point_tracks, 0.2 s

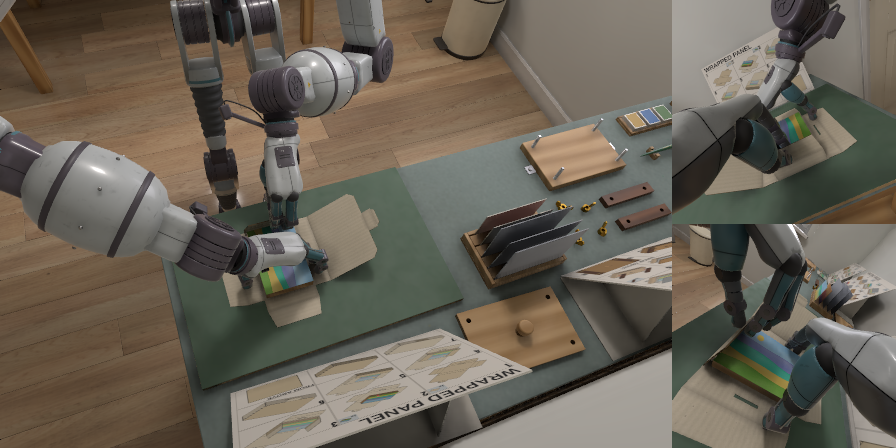R -109 97 987, -5 50 86, 93 -29 22, 119, tips 22 -12 150, 30 130 153, 6 131 154. L -122 -13 1003, -15 70 70, -35 -70 62, 2, tips 21 -45 154, 27 -68 155, 6 -67 154. Base. Camera 940, 8 -50 -86
0: (277.6, 243.4, 0.883)
1: (247.1, 282.3, 0.971)
2: (313.3, 260.8, 1.002)
3: (0.022, -0.012, 0.150)
4: (0.030, 0.130, 0.153)
5: (0.006, 0.131, 0.154)
10: (279.0, 171.2, 0.919)
11: (273.6, 212.9, 1.010)
12: (276.6, 220.4, 0.996)
13: (0.021, -0.045, 0.154)
14: (0.027, -0.068, 0.155)
15: (0.006, -0.067, 0.154)
base: (0.000, 0.000, 0.000)

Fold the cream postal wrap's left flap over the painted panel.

0: (278.9, 247.4, 0.898)
1: (249.7, 283.7, 0.986)
2: (309.6, 265.0, 1.017)
3: (0.024, -0.009, 0.151)
4: (0.030, 0.129, 0.154)
5: (0.005, 0.126, 0.156)
10: (278.1, 169.6, 0.924)
11: (274.7, 216.8, 1.005)
12: (277.5, 223.0, 0.989)
13: (0.021, -0.046, 0.153)
14: (0.027, -0.069, 0.155)
15: (0.006, -0.069, 0.154)
